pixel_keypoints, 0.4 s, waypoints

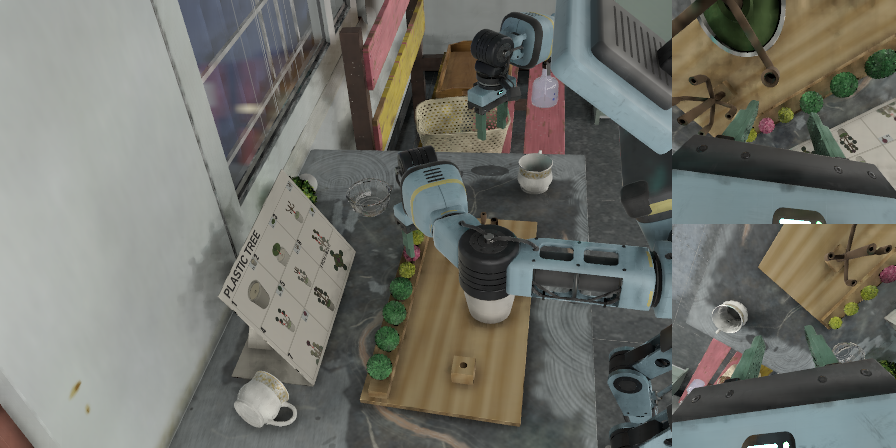R 372 -227 1594, 14 76 63, -79 47 -39, 56. L 195 42 1455, 15 76 63, -87 41 -28, 68. Base. Camera 1164, -14 -76 -63

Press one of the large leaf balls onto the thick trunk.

R654290500 L557513525545586524578561524
